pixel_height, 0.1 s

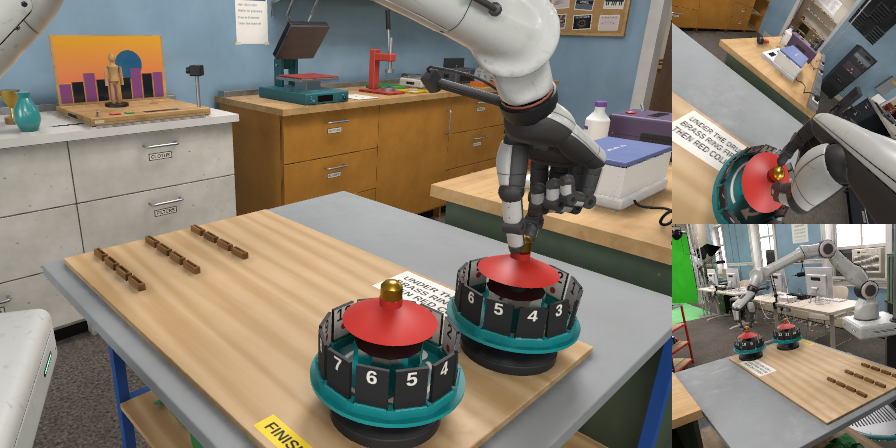R 268 268 711, -2 100 -4, 74 4 68, 15, tips 17 40 177, 26 91 179, 9 63 102, -14 59 91, -31 57 82. Base. Camera 465, 1 34 94, 100 -2 0

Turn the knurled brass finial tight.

R524233197500500500489t485509500i515492500m500500499r500500499l500500500 B500500500
